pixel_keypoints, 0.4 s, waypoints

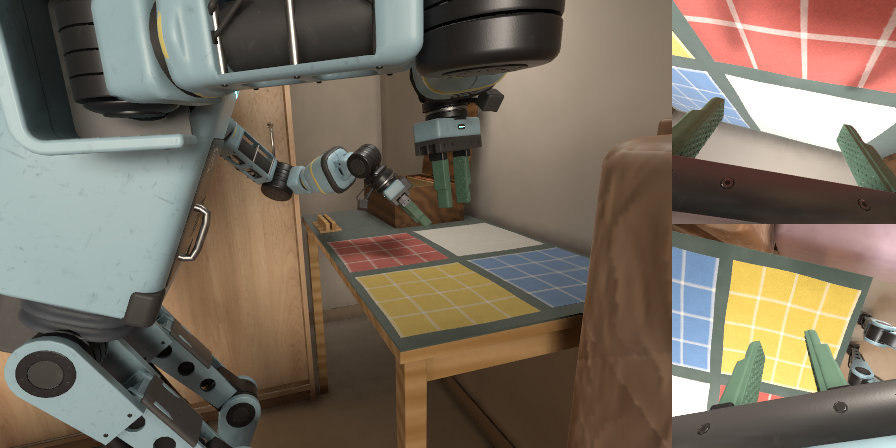R 189 -42 565, 14 98 14, -78 20 -60, 40. L 218 -12 910, 70 71 5, 4 -11 99, 110. Base. Camera 1073, -6 -97 -24

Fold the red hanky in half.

R609344500627454500605463500 L552414528556470550575483563 B500500500
